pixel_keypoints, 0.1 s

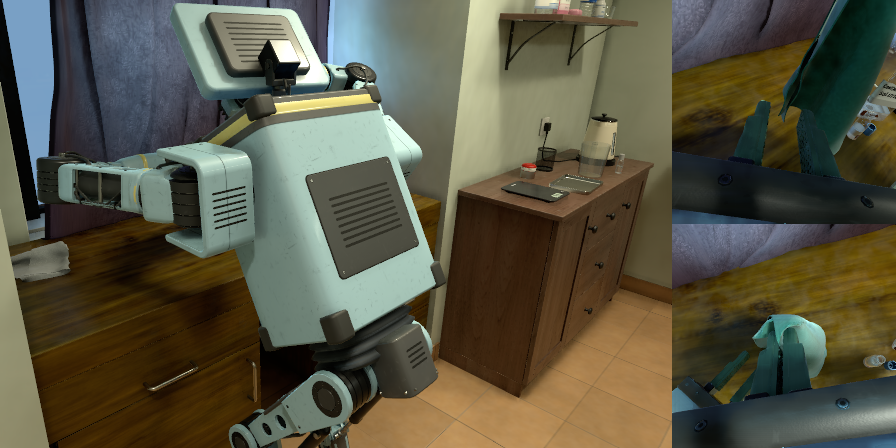R -312 -274 1522, -51 52 69, 68 -25 69, 2. L -375 -122 1525, -4 -1 100, 100 2 4, 26. Base. Camera 1399, 4 -93 -36

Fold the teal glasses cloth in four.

R408317500390359502395357498 L362432500 B500500500
